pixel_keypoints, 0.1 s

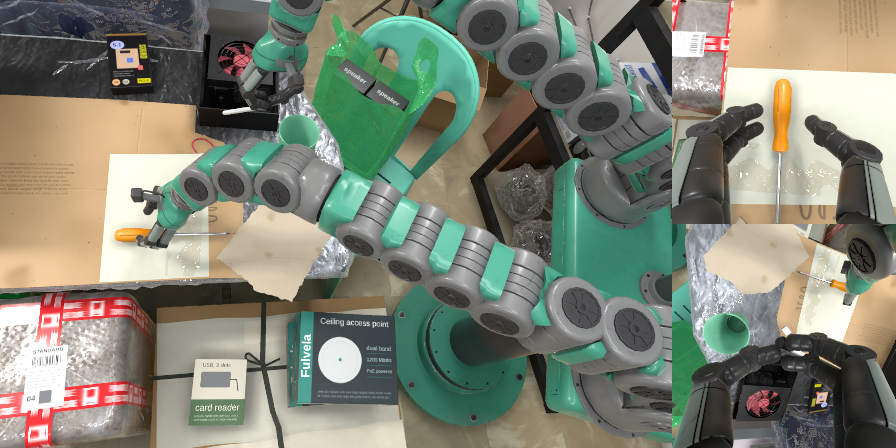R -129 -219 827, -36 54 76, -84 17 -51, 1, tips 0 -11 130, 12 9 131, -12 4 130. L -375 1 903, -70 34 63, -10 -92 38, 46, tips 0 32 145, 12 -31 147, -12 -31 147. Camera 948, 20 -40 -90

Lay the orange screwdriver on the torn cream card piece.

R448236504436319501428318505t500503498i500496498m500500500 L340470510313479510311528508t500500500i500500500m500500500
